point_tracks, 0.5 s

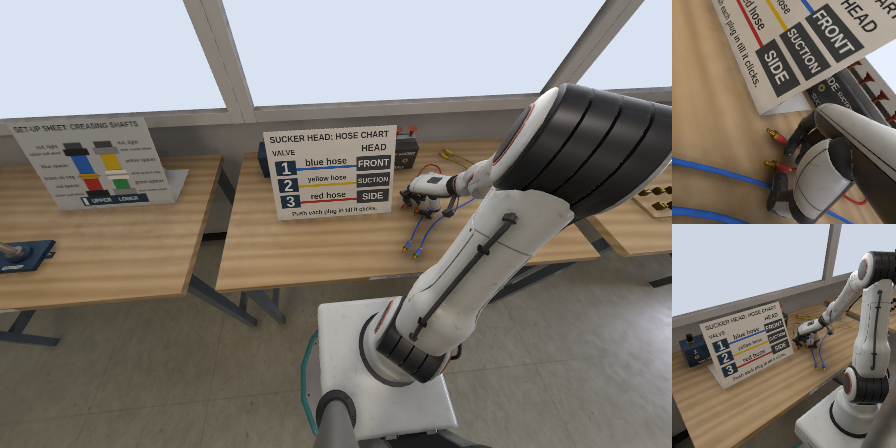R 305 -55 858, 7 50 86, -67 -61 41, 15, tips 25 40 154, 25 92 156, 9 62 106, -14 57 94, -30 55 85. Base. Camera 1518, 0 -56 -83
0: (422.9, 188.7, 0.754)
1: (418.4, 211.3, 0.850)
2: (410.9, 205.9, 0.865)
3: (0.025, 0.040, 0.154)
4: (0.025, 0.092, 0.156)
5: (0.009, 0.062, 0.106)
6: (-0.014, 0.057, 0.094)
7: (-0.030, 0.055, 0.085)
base: (0.000, 0.000, 0.000)

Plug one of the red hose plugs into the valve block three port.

0: (423.1, 189.3, 0.759)
1: (418.3, 211.4, 0.856)
2: (411.2, 206.5, 0.869)
3: (0.024, 0.040, 0.154)
4: (0.025, 0.085, 0.156)
5: (0.009, 0.062, 0.105)
6: (-0.015, 0.057, 0.093)
